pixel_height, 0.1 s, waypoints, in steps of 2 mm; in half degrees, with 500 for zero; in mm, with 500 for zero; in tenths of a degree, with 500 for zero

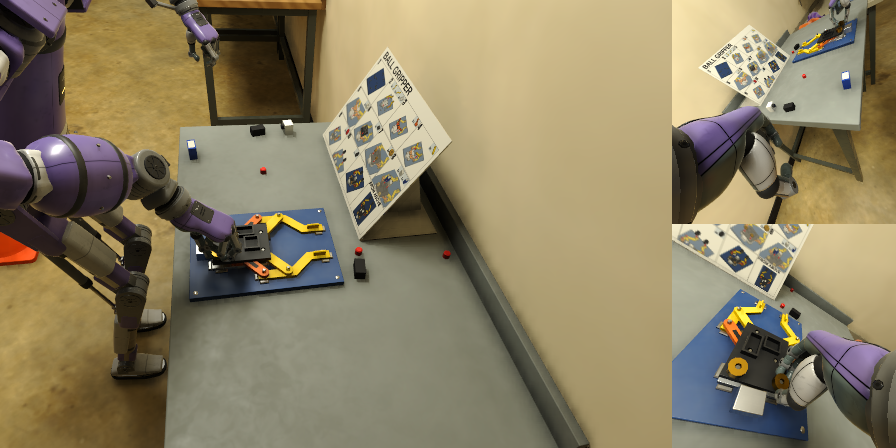R -169 683 589, 0 100 0, 100 0 -2, 17, tips 12 31 123, 24 63 125, 6 62 124, -10 43 56. L -324 618 1243, -1 100 -1, -83 -1 55, 17, tips 17 -25 107, 17 -69 108, 6 -44 74, -10 -40 66. Base. Camera 1575, 7 70 71, 100 -10 0

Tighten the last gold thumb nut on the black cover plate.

R217251446500540500485t508519494i498491497m500493497r500500500 L203064479500501500501t500500500i501499500m500500500r500500499 B500500500
